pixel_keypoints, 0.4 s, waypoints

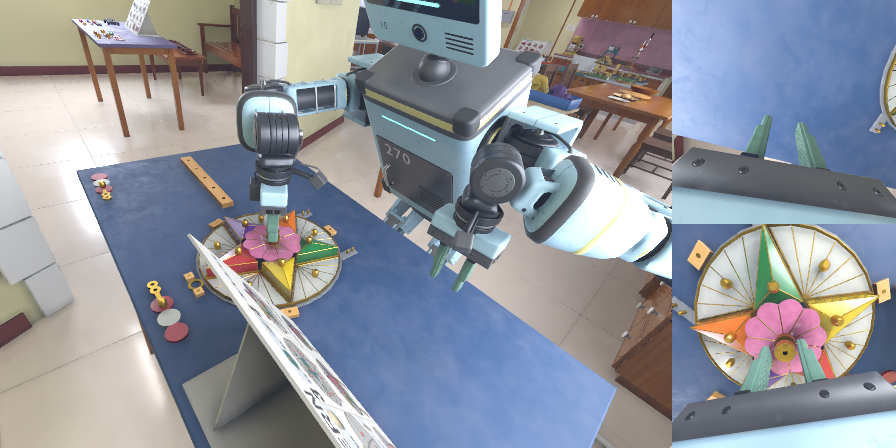R -132 11 683, -14 80 58, 13 60 -79, 36. L 199 94 584, -14 80 58, -70 -49 51, 34. Base. Camera 495, 14 -80 -58

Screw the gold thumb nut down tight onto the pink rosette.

R438431500427499483447515518 L635496500 B500500500
